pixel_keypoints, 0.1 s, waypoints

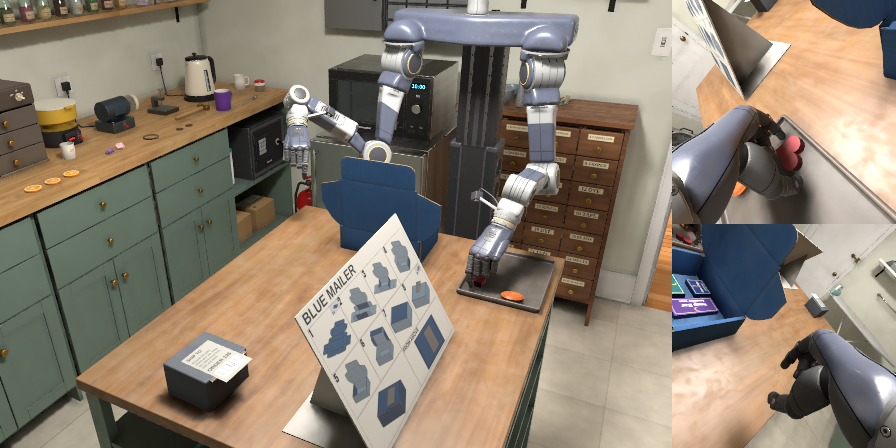R -95 -152 1730, 3 96 29, 5 29 -96, 22, tips 15 21 125, 15 73 125, 6 43 74, -10 40 66, -21 39 60. L 362 134 1464, 2 89 45, 73 -32 61, 37, tips 15 -11 125, 15 -82 125, 6 -44 74, -10 -40 66, -21 -39 59. Base. Camera 1685, -2 -89 -45

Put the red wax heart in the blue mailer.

R466362500t500500500i500500500m500500500r500500500l499500500 L646518501649573503634587499t500500500m499500500r500500500l500500500 B500500500
